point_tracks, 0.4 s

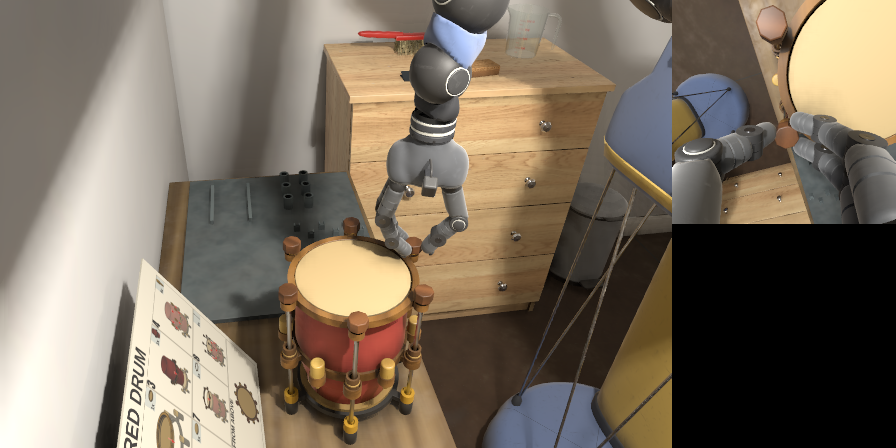R 122 25 845, -3 81 58, -99 -12 12, 16, tips 0 -20 176, 15 16 177, -15 22 178. Base. Camera 782, 3 -81 -58
0: (425.1, 171.1, 0.775)
1: (427.2, 241.0, 0.843)
2: (403.6, 238.0, 0.847)
3: (0.000, -0.020, 0.176)
4: (0.015, 0.016, 0.177)
5: (-0.015, 0.022, 0.178)
base: (0.000, 0.000, 0.000)

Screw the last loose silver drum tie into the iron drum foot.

0: (423.5, 172.1, 0.774)
1: (418.2, 243.8, 0.837)
2: (409.3, 236.9, 0.850)
3: (0.000, -0.010, 0.173)
4: (0.015, 0.011, 0.175)
5: (-0.015, 0.012, 0.175)
